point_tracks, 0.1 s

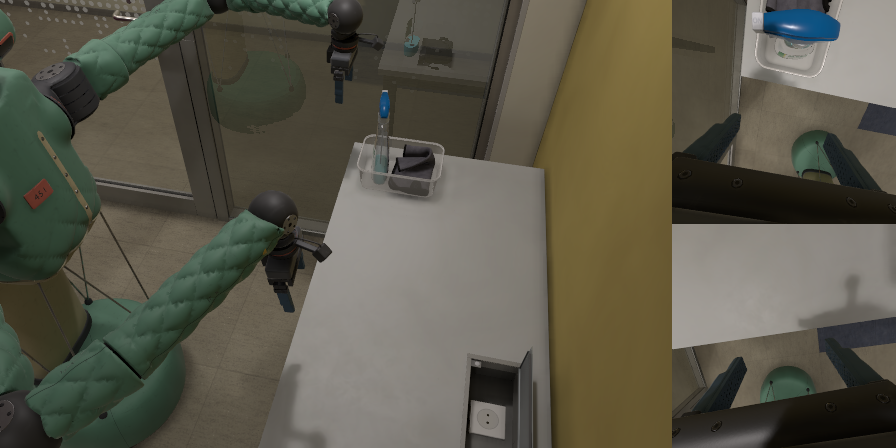R -84 123 1182, 13 66 74, -15 75 -65, 96. L 22 -371 1594, 0 68 73, -24 71 -66, 101. Camera 1220, 0 -68 -73
0: (281.7, 246.1, 1.093)
1: (298.8, 261.2, 1.219)
2: (287.3, 308.2, 1.144)
10: (343.8, 46.4, 1.506)
11: (337.8, 98.9, 1.554)
12: (348.2, 74.1, 1.634)

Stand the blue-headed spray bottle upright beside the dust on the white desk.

0: (274.4, 240.2, 1.118)
1: (297.1, 253.6, 1.241)
2: (291.2, 297.8, 1.173)
10: (348.3, 45.0, 1.499)
11: (339.3, 97.2, 1.550)
12: (355.8, 73.4, 1.625)
